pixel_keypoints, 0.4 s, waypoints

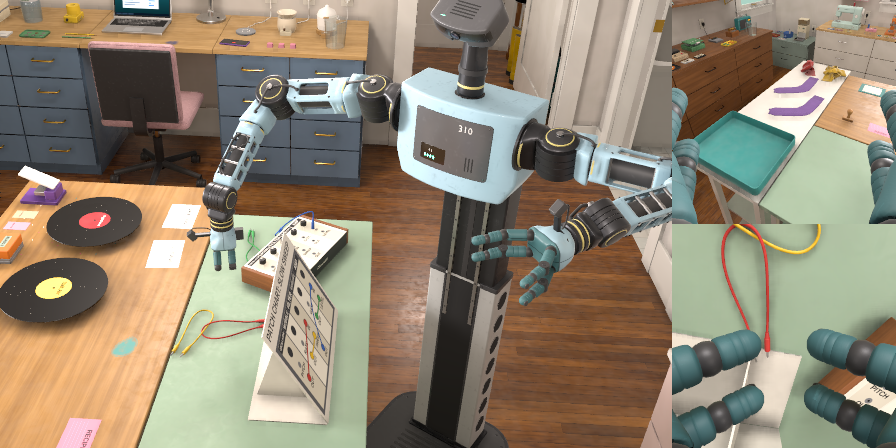R -295 118 2012, -2 84 54, -17 -54 82, 22, tips 19 -19 109, 19 19 109, -19 19 109, -19 -20 109. L 279 75 1266, -89 35 -30, -45 -50 74, 112, tips 19 66 131, 19 -66 131, -19 -66 131, -19 66 131. Base. Camera 1374, 2 -84 -54

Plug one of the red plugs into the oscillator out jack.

R397547518400606519400595515t500502500i500498500m500498500r500502501 L720527500641535500689598500 B500500500
